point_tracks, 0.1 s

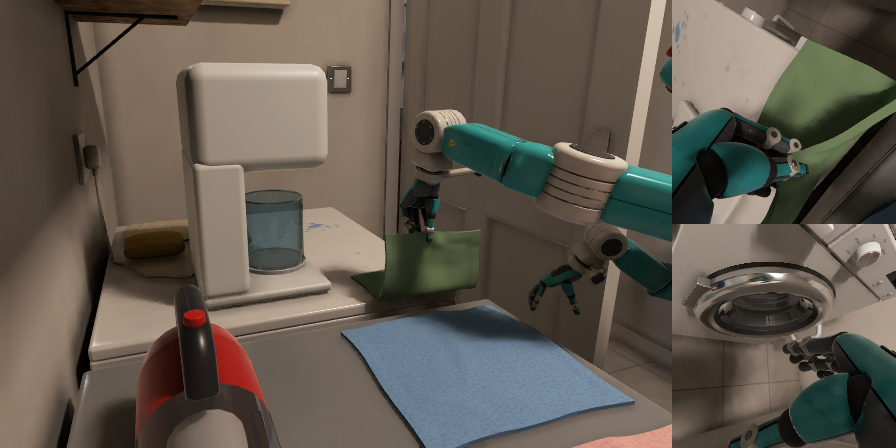R 426 165 942, 7 97 24, -91 -4 42, 63, tips 10 -8 81, 14 69 82, 3 70 83, -8 70 80, -19 69 68. L 142 20 747, 7 99 -14, 30 -16 -94, 0, tips 9 -28 83, 18 -33 83, 3 -36 84, -8 -28 81, -18 -30 72. Camera 1169, 0 -96 -27
0: (556.2, 248.9, 0.913)
1: (577.3, 310.1, 0.925)
2: (530.4, 305.2, 0.960)
3: (0.010, -0.008, 0.081)
4: (0.014, 0.069, 0.082)
5: (0.003, 0.070, 0.083)
6: (-0.008, 0.070, 0.080)
7: (-0.019, 0.069, 0.068)
10: (419.8, 160.6, 0.764)
11: (430.2, 234.9, 0.738)
12: (424.0, 236.6, 0.756)
13: (0.009, -0.028, 0.083)
14: (0.018, -0.033, 0.083)
15: (0.003, -0.036, 0.084)
16: (-0.008, -0.028, 0.081)
17: (-0.018, -0.030, 0.072)

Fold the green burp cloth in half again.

0: (556.2, 248.8, 0.913)
1: (577.3, 310.1, 0.925)
2: (530.4, 305.1, 0.960)
13: (0.012, -0.048, 0.075)
14: (0.013, -0.023, 0.078)
15: (0.003, -0.028, 0.080)
